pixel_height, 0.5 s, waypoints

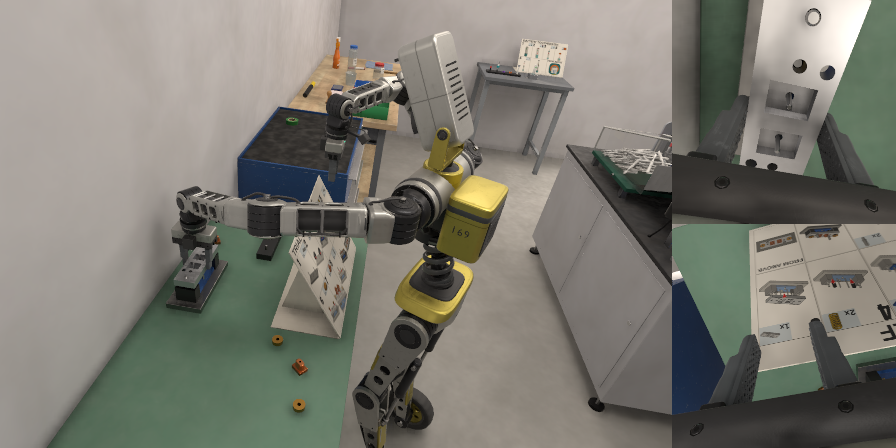R 49 608 1201, 0 100 0, -14 0 -99, 44. L -323 823 993, 0 100 -1, 99 0 -14, 58. Base. Camera 910, 5 55 83, 100 -9 0

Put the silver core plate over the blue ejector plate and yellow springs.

R332172302 L196263080500500500490 B500500500
